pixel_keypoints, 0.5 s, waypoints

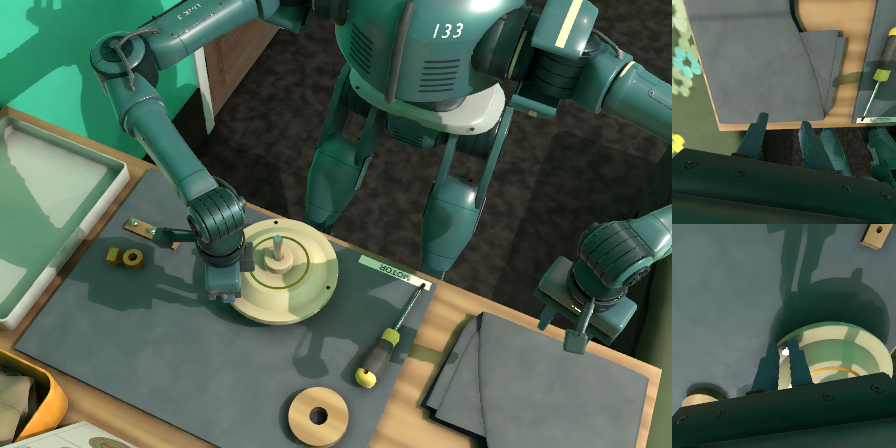R -169 103 1156, -4 55 83, -10 -83 55, 14. L 311 149 1011, -4 55 84, -77 -55 32, 40. Base. Camera 1104, 4 -55 -83

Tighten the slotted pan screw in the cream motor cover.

R388542497404605503384597491 L752598500 B500500500
